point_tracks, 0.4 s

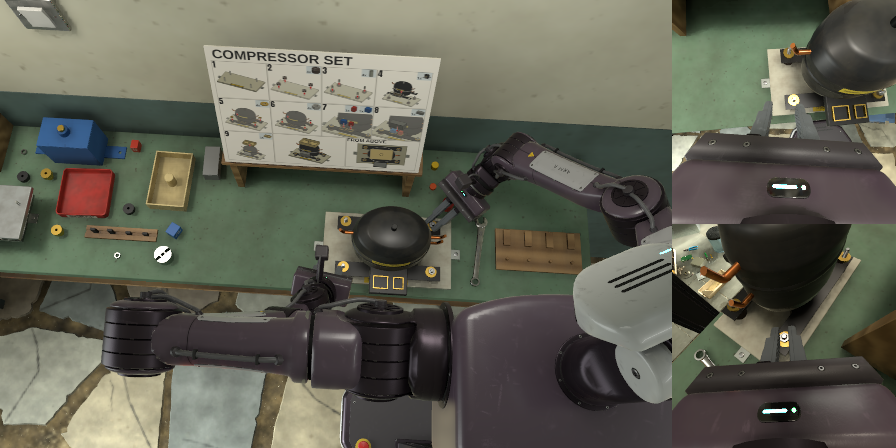R 225 -3 1353, -61 62 50, -57 -78 26, 12. L -15 97 1244, 13 -26 96, 97 21 -8, 32. Base. Camera 1339, 0 -32 -95
0: (471.2, 187.9, 1.293)
1: (437.4, 227.1, 1.348)
2: (428.9, 216.3, 1.357)
10: (318.9, 290.1, 1.129)
11: (340.0, 271.5, 1.242)
12: (315.9, 266.1, 1.246)
base: (0.000, 0.000, 0.000)

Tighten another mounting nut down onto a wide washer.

0: (477.2, 197.6, 1.285)
1: (434.9, 225.5, 1.350)
2: (431.6, 217.6, 1.356)
10: (319.3, 289.7, 1.130)
11: (340.3, 271.3, 1.242)
12: (316.2, 265.8, 1.246)
